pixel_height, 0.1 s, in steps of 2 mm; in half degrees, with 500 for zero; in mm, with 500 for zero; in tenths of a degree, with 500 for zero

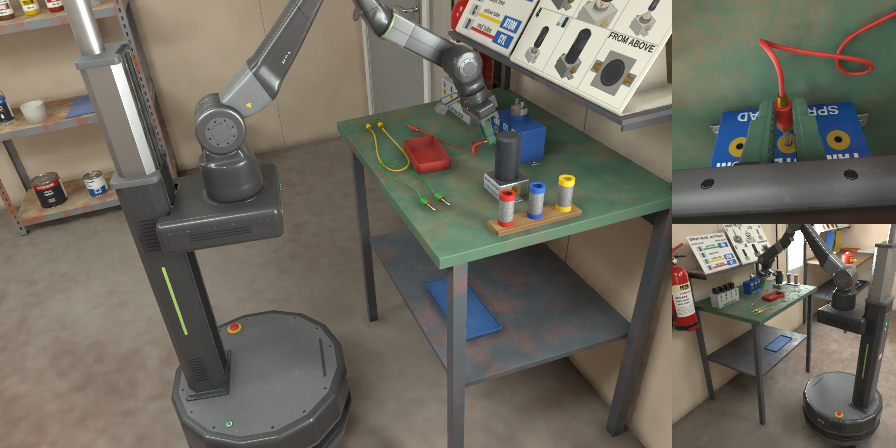R 330 653 1353, 34 94 9, -26 0 97, 14. Base. Camera 1570, -6 54 84, 99 11 0

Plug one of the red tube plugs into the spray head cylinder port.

R491135459500500500486
